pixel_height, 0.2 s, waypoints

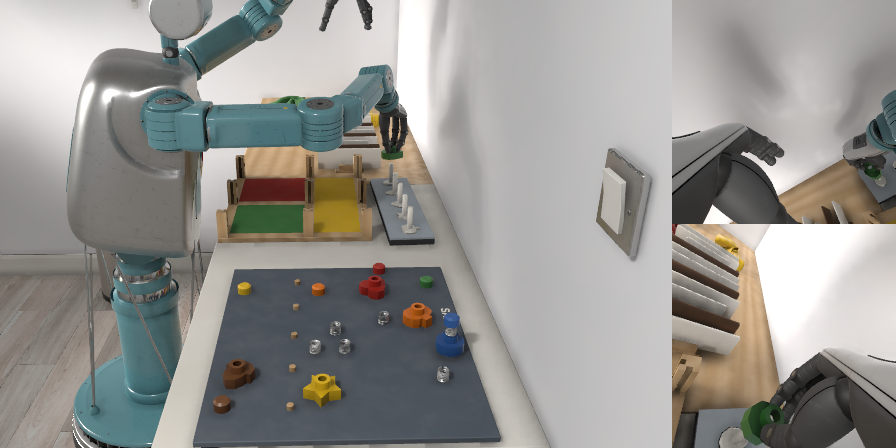R 146 529 1680, 2 100 3, 59 -3 81, 16, tips 15 28 124, 22 60 126, 4 57 125. L 24 238 1756, 0 100 0, -97 0 -25, 96, tips 15 12 123, 21 -106 124, 4 -106 125. Base. Camera 652, 0 41 91, 100 0 0

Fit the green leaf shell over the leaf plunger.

R391149111500500500486t501510497i499491497m500499500 B500500500
